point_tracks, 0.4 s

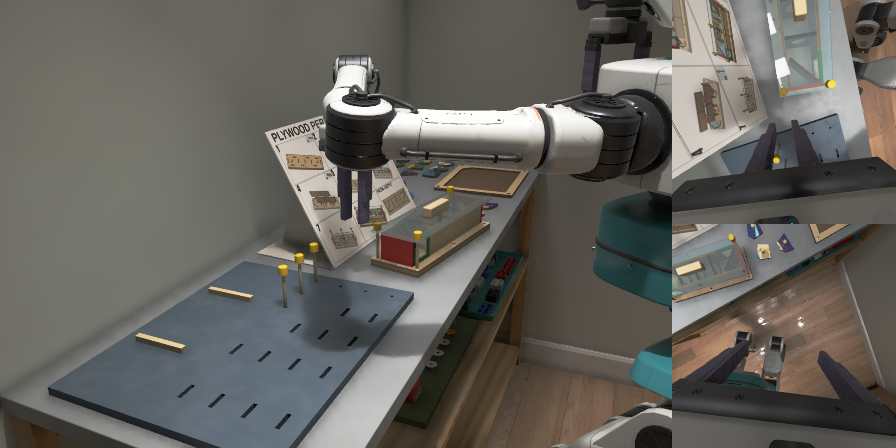R 557 -243 1204, 2 94 33, 88 -18 45, 128. L 36 -17 1115, 2 94 34, 79 19 -58, 29. Base. Camera 483, -2 -94 -34
0: (618.5, 40.9, 1.164)
1: (585.1, 106.1, 1.171)
2: (634.1, 99.8, 1.237)
10: (353.4, 150.9, 1.075)
11: (364.6, 216.1, 1.101)
12: (343.6, 211.3, 1.129)
base: (0.000, 0.000, 0.000)

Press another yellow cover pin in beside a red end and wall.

0: (618.4, 41.0, 1.164)
1: (585.1, 106.2, 1.171)
2: (634.1, 99.7, 1.237)
10: (317.6, 158.0, 1.034)
11: (330.3, 225.5, 1.060)
12: (309.2, 220.5, 1.088)
